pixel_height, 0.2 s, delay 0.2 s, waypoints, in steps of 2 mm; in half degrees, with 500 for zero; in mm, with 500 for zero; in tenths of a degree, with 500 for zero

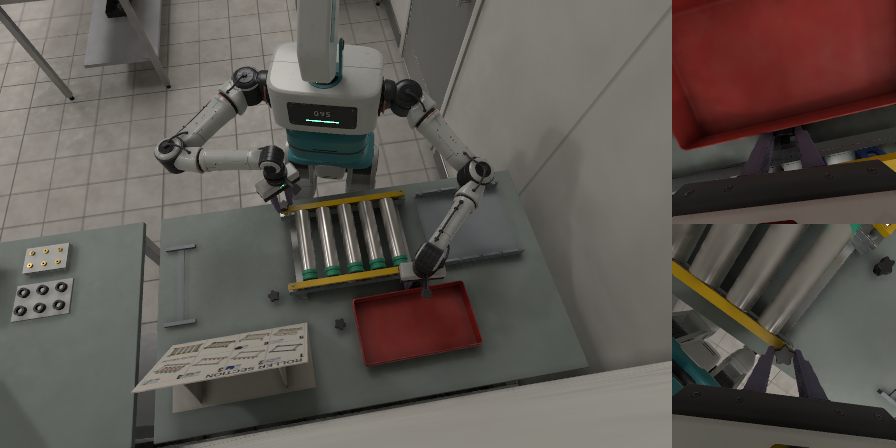R -183 1161 631, 0 100 0, -78 0 -62, 35. L 244 1261 385, 0 100 0, -100 0 -9, 36. Base. Camera 2127, -1 90 43, 100 1 0

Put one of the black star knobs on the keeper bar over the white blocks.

R283204483501500500490 L416280454500500500464 B500500500
